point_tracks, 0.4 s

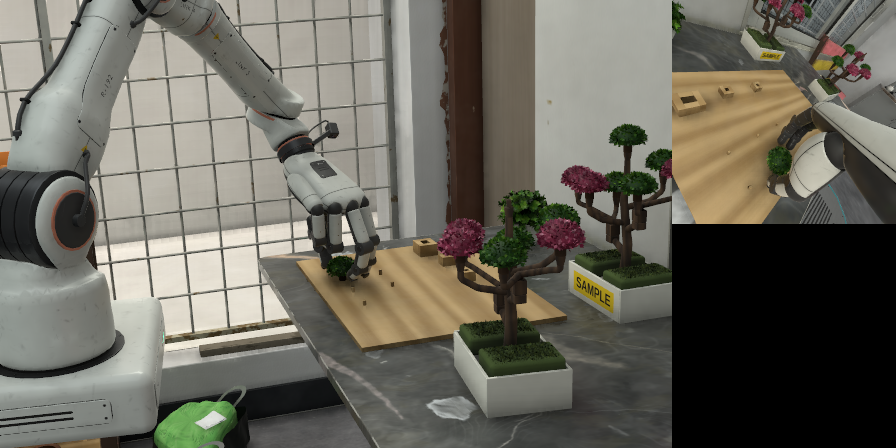R 11 66 1627, 5 96 27, 64 17 -75, 60, tips 21 26 177, 33 107 178, 8 108 178, -14 58 94, -30 55 84. Base. Camera 544, -6 -96 -27
0: (337.7, 193.5, 1.595)
1: (326.5, 257.0, 1.657)
2: (357.0, 266.6, 1.597)
3: (0.021, 0.026, 0.177)
4: (0.033, 0.107, 0.178)
5: (0.008, 0.108, 0.178)
6: (-0.014, 0.058, 0.094)
7: (-0.030, 0.055, 0.084)
base: (0.000, 0.000, 0.000)

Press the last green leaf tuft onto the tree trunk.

0: (337.6, 194.0, 1.595)
1: (328.3, 258.1, 1.654)
2: (355.0, 266.5, 1.601)
3: (0.021, 0.032, 0.177)
4: (0.033, 0.102, 0.178)
5: (0.008, 0.102, 0.178)
6: (-0.014, 0.058, 0.093)
